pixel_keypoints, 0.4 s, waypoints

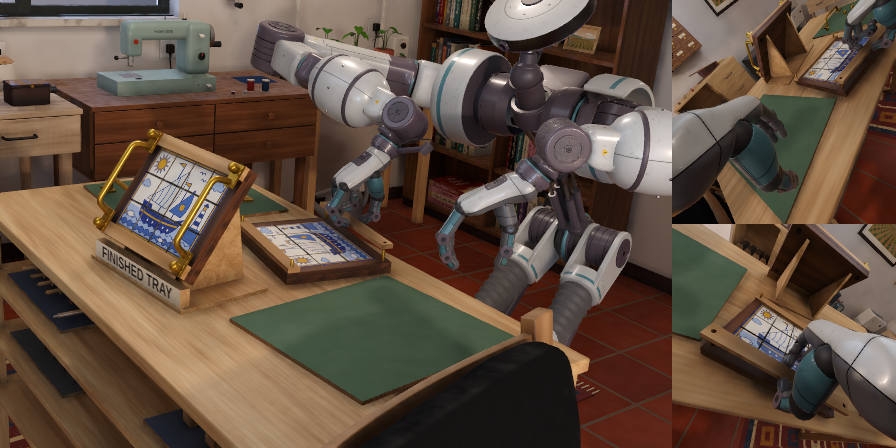R 36 4 1970, -7 95 32, -90 8 -43, 10, tips 24 37 133, 26 79 135, 8 55 81. L 250 60 1648, -8 94 32, 100 6 6, 66, tips 21 -15 153, 30 -101 155, 5 -101 154. Base. Camera 693, 8 -94 -32

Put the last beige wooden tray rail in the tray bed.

R520422501520503500512504502t500502499i500498499m500499501 L647453500t500500500i500500500m500501500 B500500500
